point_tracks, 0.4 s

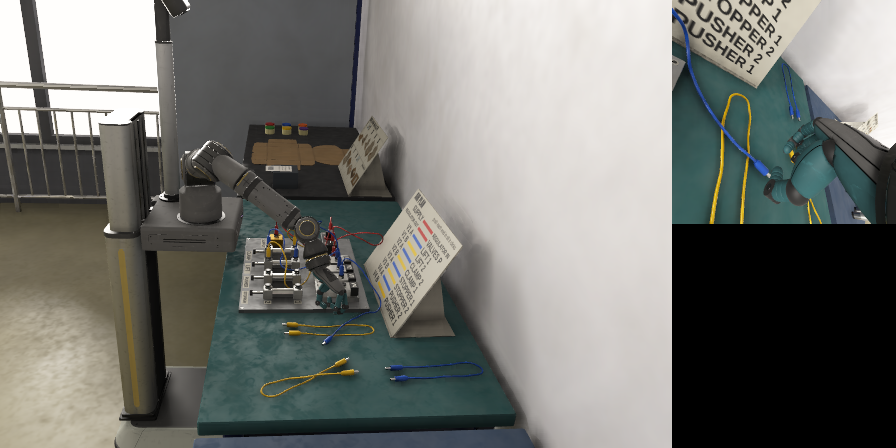R -17 224 1432, -19 96 21, 81 28 -52, 13, tips 14 22 90, 14 57 92, 5 37 62. Base. Camera 832, 6 -92 -39
0: (337.3, 267.0, 1.406)
1: (323.0, 309.2, 1.440)
2: (333.4, 313.9, 1.423)
3: (0.014, 0.022, 0.090)
4: (0.014, 0.057, 0.092)
5: (0.005, 0.037, 0.062)
base: (0.000, 0.000, 0.000)

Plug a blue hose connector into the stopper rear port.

0: (341.9, 279.8, 1.422)
1: (321.8, 323.3, 1.424)
2: (332.8, 327.7, 1.409)
3: (0.014, 0.021, 0.091)
4: (0.014, 0.058, 0.092)
